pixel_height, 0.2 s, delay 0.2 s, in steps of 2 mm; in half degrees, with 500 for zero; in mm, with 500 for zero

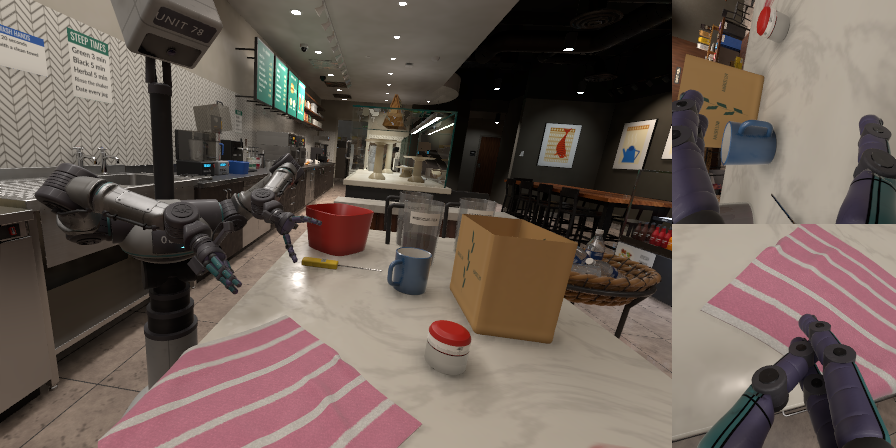R -154 232 495, 75 46 -47, -30 -39 -87, 0, tips 0 19 90, 8 14 103, -8 8 103. L -54 194 663, 70 32 -64, -45 89 -4, 83, tips 0 50 96, 8 -49 97, -8 -49 97. Camera 1176, 2 22 97, 100 -8 0

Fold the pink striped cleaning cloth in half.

R201278480472485513500t500505494i500494498m500501500 L304244492515526482500t500499500i500501500m500500500
